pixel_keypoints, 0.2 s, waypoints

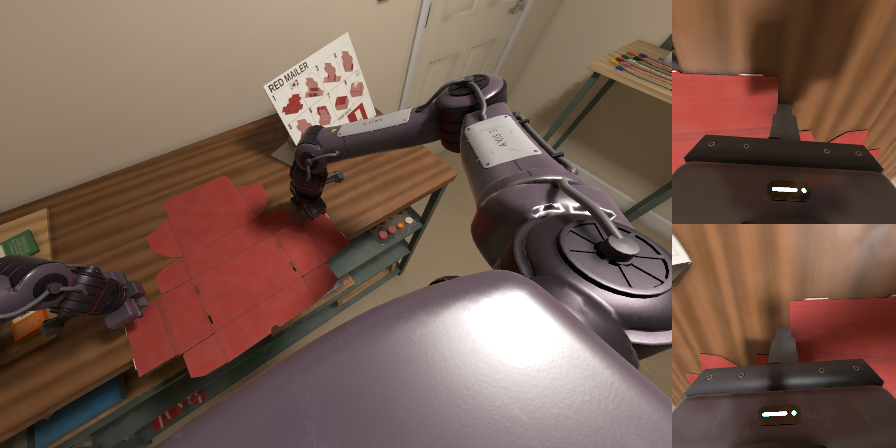R -89 -34 802, -15 37 92, 56 79 -23, 0. L -471 192 648, -15 37 92, -57 -79 23, 0. Base. Head -34 56. Camera 1519, 0 -56 -83

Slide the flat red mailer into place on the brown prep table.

R475458494471483495474491495 L275612497305616497308626497 B500500500
